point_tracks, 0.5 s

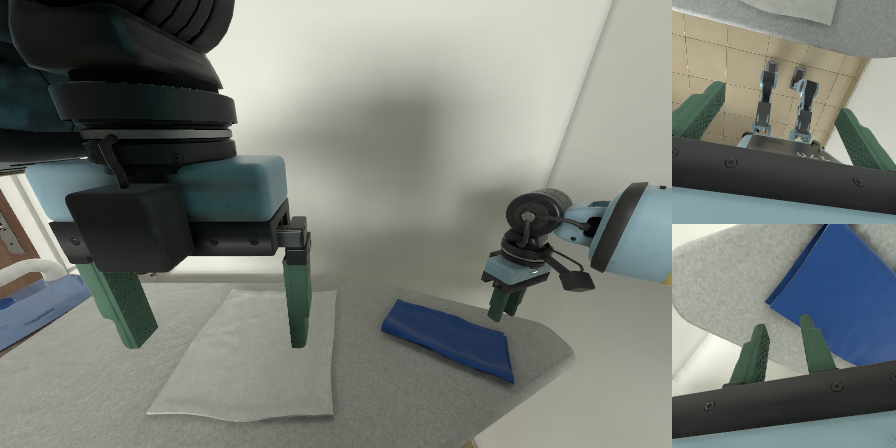R 329 172 442, 0 92 38, -93 14 -33, 32. L -88 76 168, 0 92 38, 100 0 0, 110. Camera 1277, 0 -92 -38
0: (520.4, 257.5, 0.397)
1: (510.2, 306.7, 0.451)
2: (492.2, 313.7, 0.434)
10: (173.5, 159.7, 0.122)
11: (304.4, 324.7, 0.168)
12: (130.9, 325.0, 0.168)

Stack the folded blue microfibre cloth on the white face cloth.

0: (485.6, 237.8, 0.404)
1: (475.6, 286.5, 0.465)
2: (471.1, 301.6, 0.422)
10: (172.4, 159.5, 0.122)
11: (303.6, 324.4, 0.168)
12: (130.3, 324.8, 0.168)
